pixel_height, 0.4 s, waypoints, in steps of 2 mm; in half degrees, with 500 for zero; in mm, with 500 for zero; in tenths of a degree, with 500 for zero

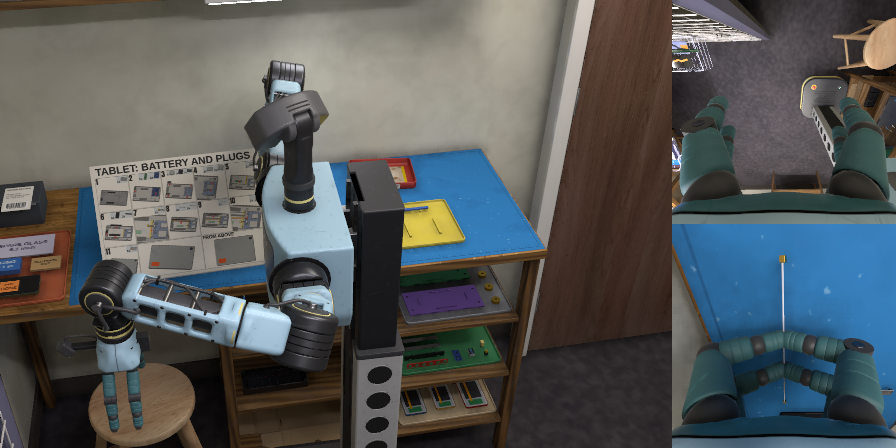R -166 1374 2109, 0 100 0, 18 0 -98, 0, tips 19 -4 108, 19 4 108, -19 4 108, -19 -4 108. L -336 1037 959, 0 100 0, -16 0 99, 112, tips 19 66 131, 19 -66 131, -19 -66 131, -19 66 131. Base. Camera 2227, 0 59 81, 100 -1 0

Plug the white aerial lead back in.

R276182425t500512489i500483482m500482482r500518481 L127390595 B500500500
